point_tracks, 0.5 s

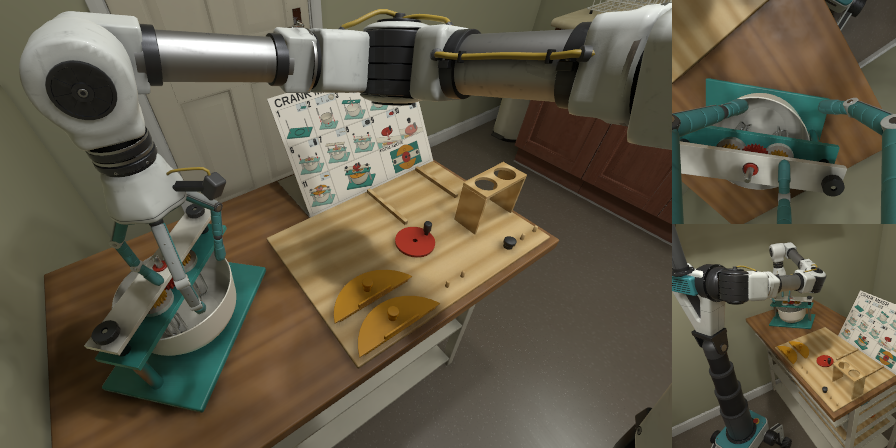R -207 79 509, 4 71 70, -54 60 -59, 89, tips 0 -53 199, 44 25 199, -43 25 199. Base. Camera 616, -5 -72 -70
0: (158.9, 217.8, 0.425)
1: (218.9, 253.2, 0.541)
2: (159.7, 306.3, 0.477)
3: (0.000, -0.053, 0.199)
4: (0.044, 0.025, 0.199)
5: (-0.043, 0.025, 0.199)
base: (0.000, 0.000, 0.000)

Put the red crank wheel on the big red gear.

0: (269.5, 195.9, 0.499)
1: (304.4, 229.2, 0.618)
2: (257.3, 277.1, 0.548)
3: (0.000, -0.058, 0.200)
4: (0.049, 0.029, 0.200)
5: (-0.049, 0.029, 0.200)
